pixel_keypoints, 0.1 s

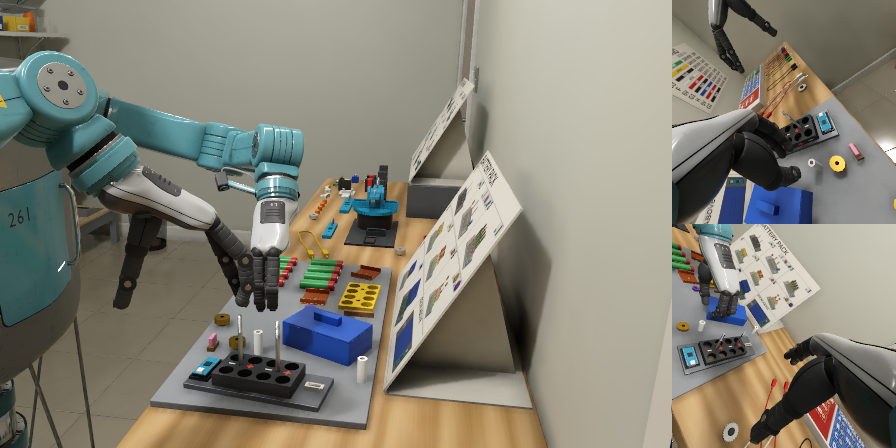R -156 71 614, -2 96 28, 98 -4 21, 96, tips 15 -12 123, 21 106 124, 4 106 125. L -98 103 856, -2 96 28, -9 -28 95, 23, tips 15 -28 124, 24 -66 125, 7 -65 125. Camera 442, 2 -96 -28

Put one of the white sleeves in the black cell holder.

R340431500 L431500507432609509431630504t500500500i500500500m500500500
